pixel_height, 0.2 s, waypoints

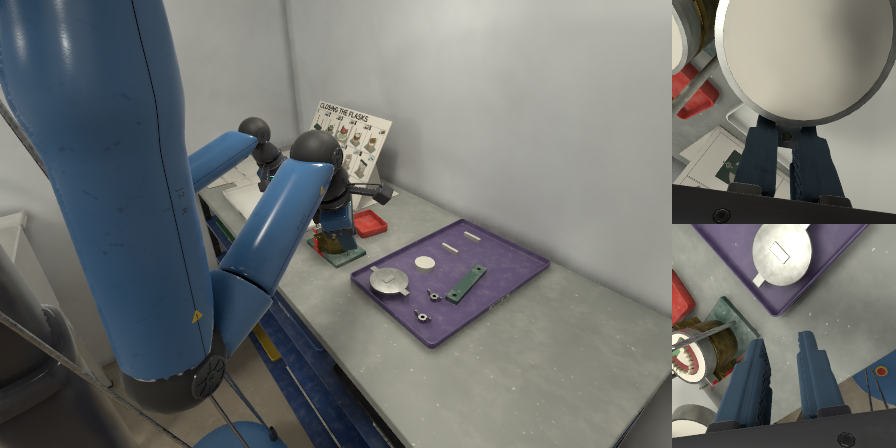R 3 391 586, 19 91 37, -1 38 -93, 24. L -144 452 889, 28 92 27, -92 18 36, 16. Base. Camera 580, -3 52 85, 100 6 0

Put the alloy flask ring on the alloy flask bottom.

R348237189 L296201136498525512485 B500500500
